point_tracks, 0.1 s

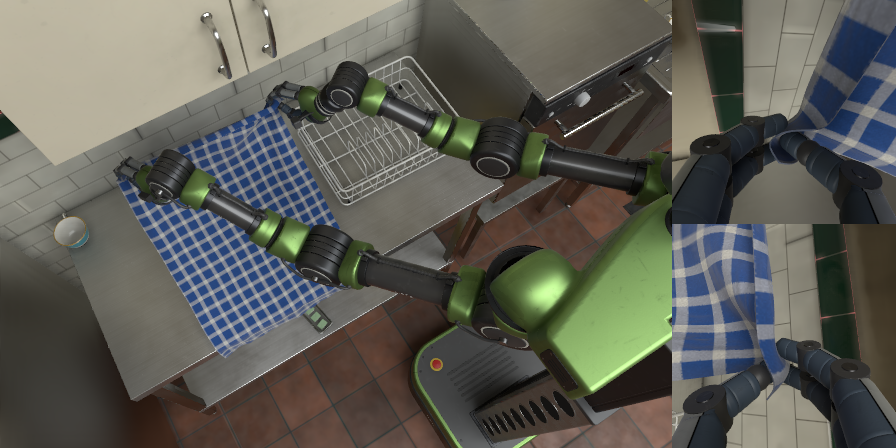R -146 -300 1313, -84 -24 49, -24 -64 -73, 0, tips 0 -6 145, 12 2 147, -12 2 147. L -476 -116 1241, -78 -28 55, 29 62 73, 0, tips 0 5 145, 12 -6 148, -12 -5 147. Camera 2360, -3 -41 -91
0: (315.1, 104.5, 1.255)
1: (275.2, 101.1, 1.320)
2: (272.5, 94.4, 1.306)
3: (0.000, -0.006, 0.145)
4: (0.012, 0.002, 0.147)
5: (-0.012, 0.002, 0.147)
10: (156.9, 184.8, 1.175)
11: (127.4, 175.0, 1.248)
12: (122.3, 168.9, 1.234)
13: (0.000, 0.005, 0.145)
14: (0.012, -0.006, 0.148)
15: (-0.012, -0.005, 0.147)

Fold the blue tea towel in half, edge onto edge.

0: (312.4, 101.8, 1.291)
1: (270.7, 95.5, 1.344)
2: (268.6, 89.1, 1.329)
3: (0.000, 0.015, 0.133)
4: (0.012, -0.015, 0.138)
5: (-0.012, -0.016, 0.138)
10: (156.4, 178.3, 1.207)
11: (124.4, 167.3, 1.274)
12: (119.7, 161.6, 1.258)
13: (0.000, -0.018, 0.133)
14: (0.012, 0.013, 0.138)
15: (-0.012, 0.013, 0.138)
